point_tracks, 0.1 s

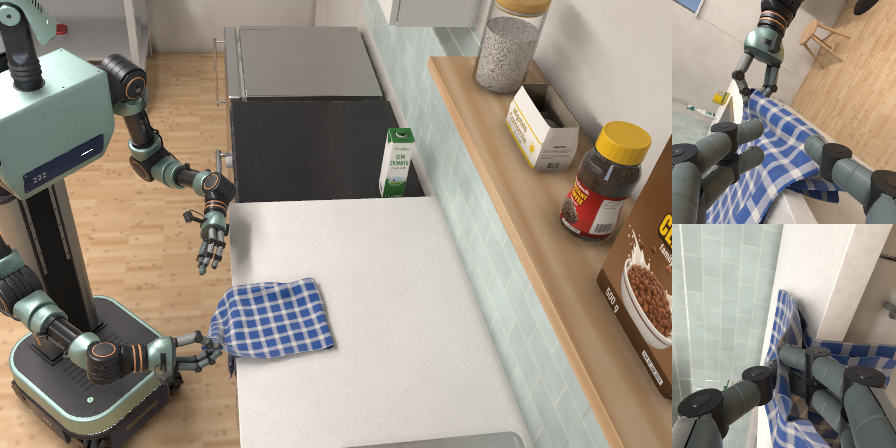R -274 280 1498, 92 -6 38, -14 88 46, 0, tips 0 -5 144, 12 5 145, -12 5 146. L -323 103 1665, -4 85 -53, -54 43 72, 30, tips 0 24 145, 12 -23 147, -12 -23 147. Camera 2194, 9 -73 -68
0: (158.4, 354.7, 1.452)
1: (213.3, 344.1, 1.494)
2: (212.8, 351.1, 1.503)
3: (0.000, -0.005, 0.144)
4: (0.012, 0.005, 0.145)
5: (-0.012, 0.005, 0.146)
10: (212.5, 223.6, 1.728)
11: (201.9, 268.1, 1.683)
12: (210.0, 260.4, 1.647)
13: (0.000, 0.024, 0.145)
14: (0.012, -0.023, 0.147)
15: (-0.012, -0.023, 0.147)

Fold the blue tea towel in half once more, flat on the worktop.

0: (157.6, 353.8, 1.453)
1: (212.5, 343.5, 1.493)
2: (211.9, 350.2, 1.504)
3: (0.000, 0.008, 0.137)
4: (0.012, -0.005, 0.141)
5: (-0.012, -0.006, 0.141)
10: (212.6, 223.7, 1.728)
11: (201.9, 268.2, 1.683)
12: (210.0, 260.5, 1.646)
